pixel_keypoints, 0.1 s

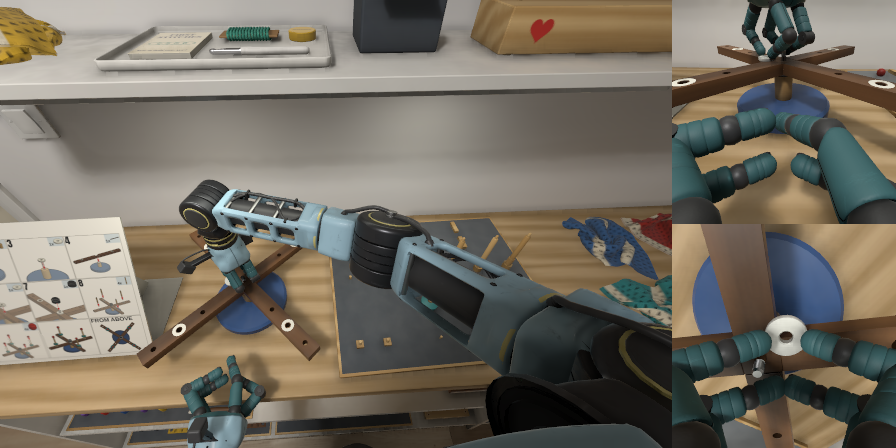R -218 122 632, 0 70 72, -66 -54 52, 17, tips 18 -15 109, 19 18 109, -19 7 108, -19 -6 108. L -193 258 510, -7 -69 72, 100 -5 5, 0, tips 1 0 132, 19 -13 105, -19 -13 106, -19 13 105. Base. Head -24 46. Camera 624, 0 -70 -72

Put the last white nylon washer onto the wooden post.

R388524488406580496401571484t500502499i500495498m500498499r500502498 L378831500402707501388708500t500499500i500500500m500500500r500500500 B500500500
